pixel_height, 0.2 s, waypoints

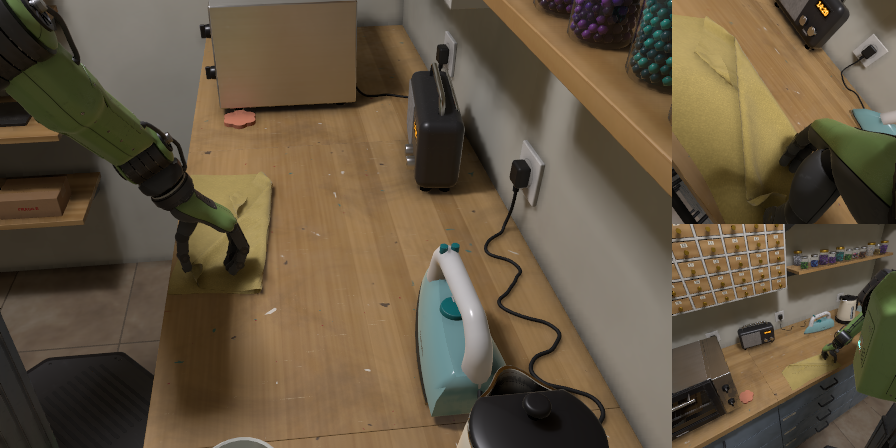R -211 665 797, -13 97 -19, 92 19 35, 52, tips 15 13 124, 21 80 126, 4 80 125, -13 81 122. Camera 692, 0 59 80, 100 0 0

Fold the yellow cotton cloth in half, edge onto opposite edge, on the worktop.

R208260026501502500500t500501500i500500500m500499500r500500500
